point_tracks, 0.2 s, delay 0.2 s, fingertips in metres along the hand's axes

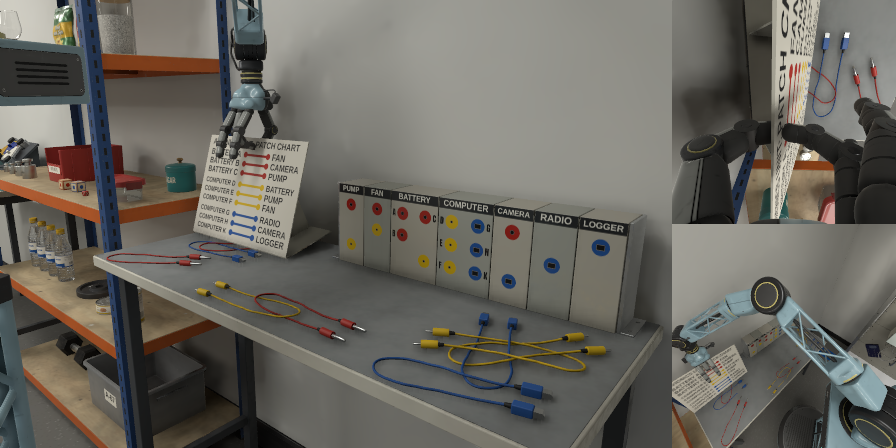R -229 -211 1479, 0 97 23, -67 17 -72, 1, tips 0 -17 159, 30 94 177, 0 7 159, -30 94 177. Base. Camera 412, -1 -97 -24
0: (251.6, 103.8, 1.451)
1: (256.1, 147.5, 1.486)
2: (250.3, 148.0, 1.472)
3 thumb: (0.000, -0.017, 0.159)
4 index: (0.030, 0.094, 0.177)
5 middle: (0.000, 0.007, 0.159)
6 ring: (-0.030, 0.094, 0.177)
base: (0.000, 0.000, 0.000)

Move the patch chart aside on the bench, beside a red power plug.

0: (263.8, 109.5, 1.485)
1: (268.2, 152.0, 1.521)
2: (262.8, 152.6, 1.507)
3 thumb: (0.000, -0.014, 0.157)
5 middle: (0.000, 0.003, 0.157)
